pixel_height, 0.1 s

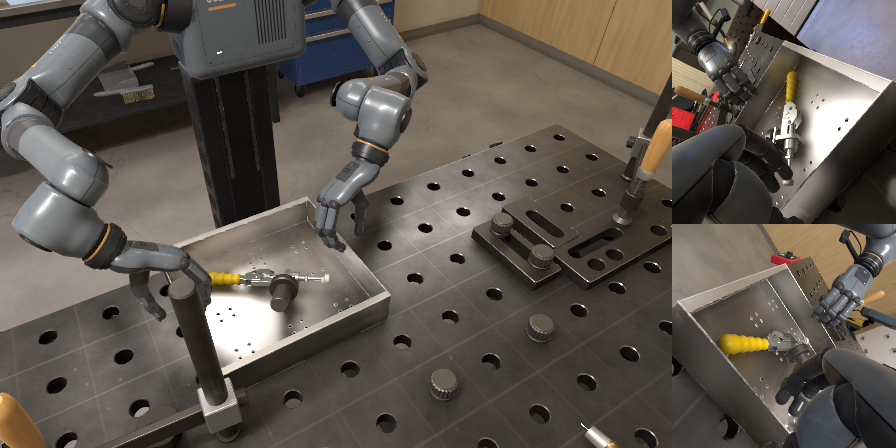R -249 614 490, 16 95 -28, 86 0 51, 37, tips 17 22 123, 26 76 123, 6 75 123, -15 78 121. L 17 612 647, 16 94 -29, 86 1 51, 37, tips 17 -22 124, 26 -76 124, 6 -74 124, -15 -76 121. Camera 691, 0 67 74, 100 0 0

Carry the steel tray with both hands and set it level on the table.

R168285114500500500504t499497501i500500502m500501501r500499500 L344215115500500500504t500503500i500501501m500499500r500500500
